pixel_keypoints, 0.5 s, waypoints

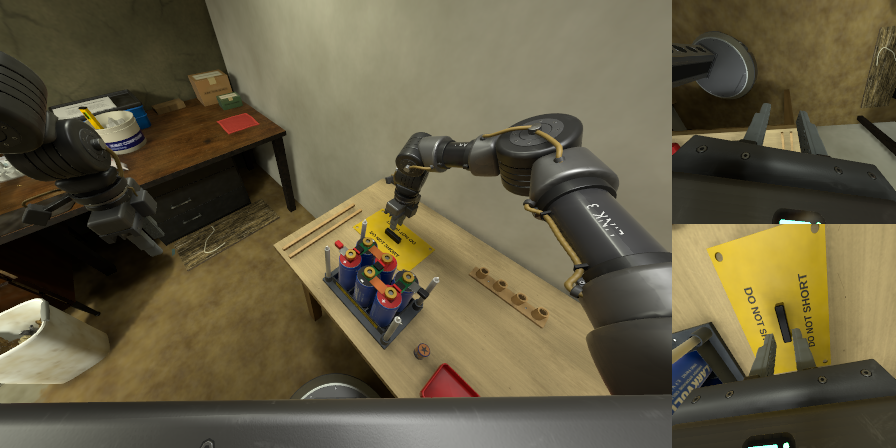R 210 0 777, 0 65 76, 79 -46 40, 24. L -374 36 462, 0 65 76, -39 -70 60, 37. Base. Camera 673, 0 -65 -76

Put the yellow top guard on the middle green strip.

R562482566551520557560509561 L276460501321509501318540501 B500500500
